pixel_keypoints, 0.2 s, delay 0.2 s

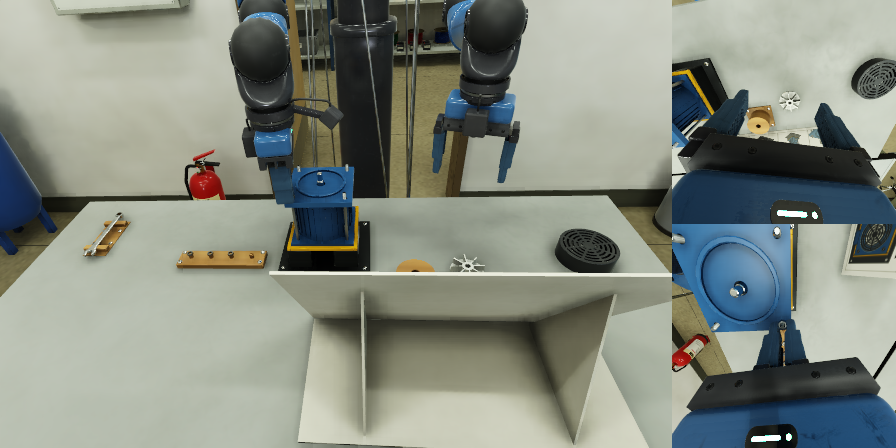R -84 -51 648, 6 77 63, 8 63 -78, 10. L 223 -94 661, 6 78 63, 92 20 -33, 94. Camera 525, -6 -78 -63

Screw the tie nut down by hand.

R437349502450445498446457505 L643311500
